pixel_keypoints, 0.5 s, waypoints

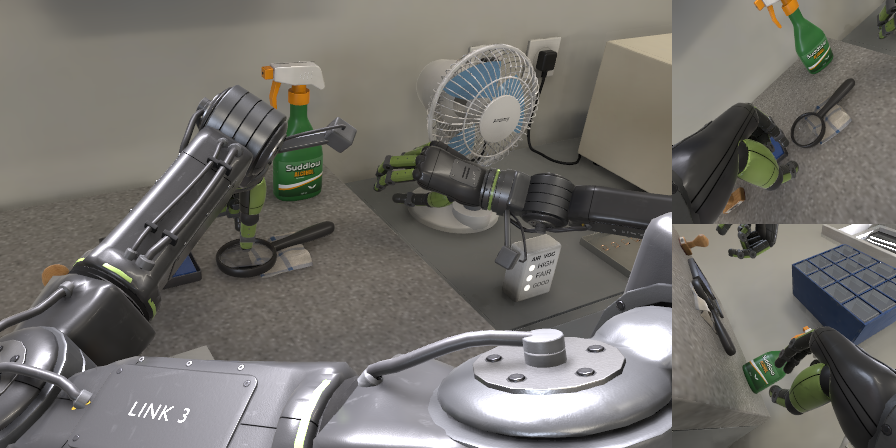R 83 -51 971, -68 13 72, -65 -55 -52, 24, tips 15 27 124, 23 67 126, 6 66 125, -10 41 66, -21 39 60. L -113 8 790, -6 80 60, 31 58 -75, 11, tips 15 -28 124, 15 -65 125, 6 -44 75, -10 -40 66, -21 -39 60. Camera 531, 4 -85 -52

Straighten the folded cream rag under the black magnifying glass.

R620426500563459499547436502t500500500m500500500l500500500 L469391647476517628459502621t500500500i500500500m500500500r500500500l500499499
